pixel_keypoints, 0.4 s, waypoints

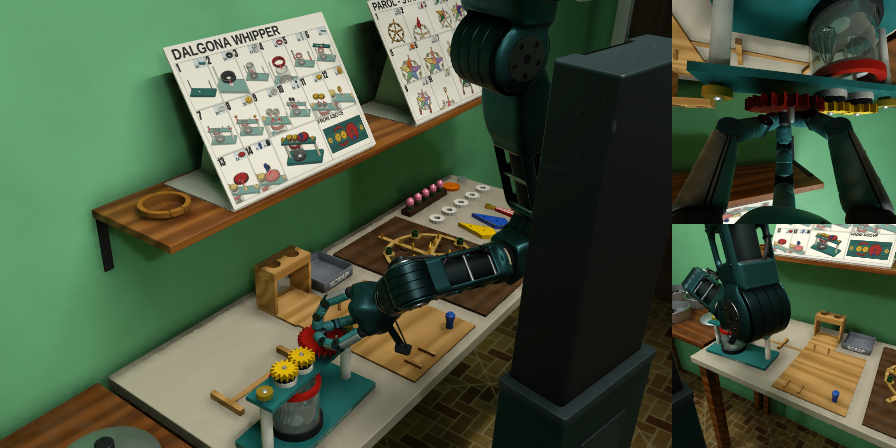R -26 182 1249, -77 38 52, -57 -4 -82, 6, tips 0 -13 151, 14 8 151, -4 3 151. Base. Camera 1698, 0 -89 -45

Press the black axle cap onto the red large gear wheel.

R539624501489656500482658504t500513494i482489490m516490488 B500500500
